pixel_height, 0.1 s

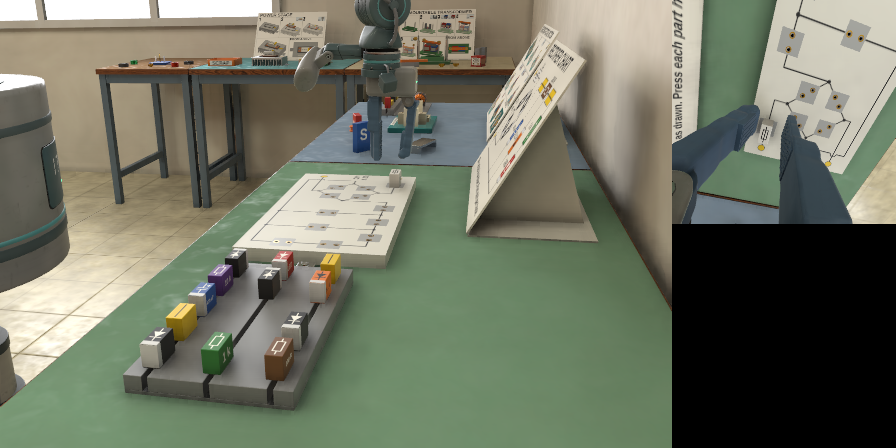R 74 266 1176, -1 100 0, -98 -1 21, 32. Base. Camera 356, -1 32 95, 100 2 0

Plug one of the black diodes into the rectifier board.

R369157094500500501500 B500500500
